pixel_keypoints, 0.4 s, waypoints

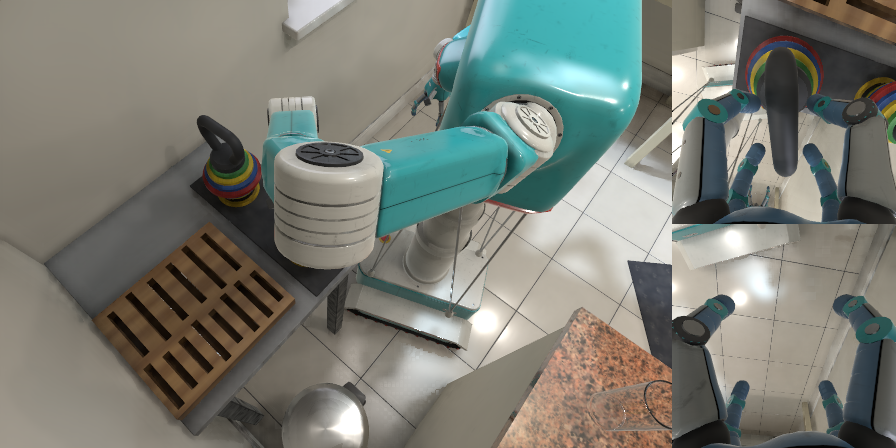R 314 -374 1343, -2 47 88, -22 -86 45, 109, tips 0 -61 123, 61 0 123, 0 62 124, -61 0 123. L -67 -55 805, -2 47 88, -94 30 -18, 57, tips 0 35 123, 36 0 123, 0 -35 124, -36 0 123. Base. Camera 1670, 2 -47 -88

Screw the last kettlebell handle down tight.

R603286500600348502588309498t500500500i500500500m500500500r500500500 L461401501450463503479450499t500494499i493500499m500509498r507500499 B500500500
